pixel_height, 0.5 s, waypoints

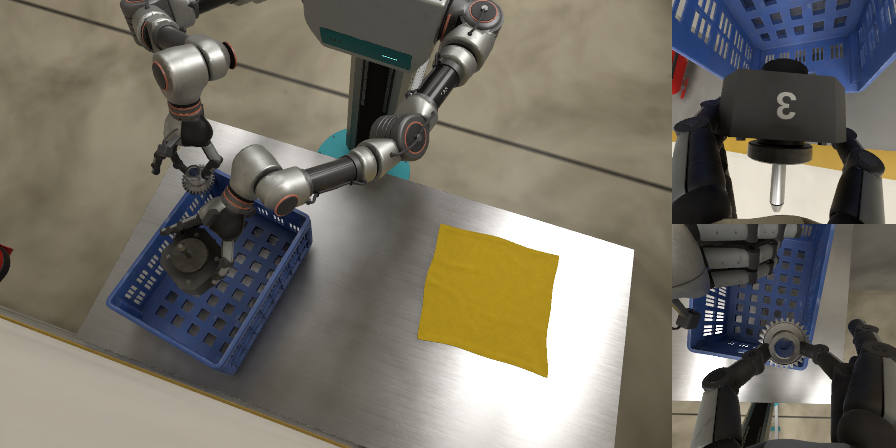R -285 876 488, -9 94 -33, -97 0 25, 26, tips 0 -22 144, 23 78 145, 0 22 146, -23 86 142. L -270 915 308, -58 62 -54, 68 0 -73, 105, tips 0 60 146, 23 -65 148, 0 -63 147, -23 -85 143. Base. Camera 1187, 1 92 39, 100 -1 0

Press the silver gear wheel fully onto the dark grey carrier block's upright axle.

R195176302500501500485t500532483i500500500m500453470r500502499 L205268177500500500485t500462498i500516503m500538500r500495497 B500500500
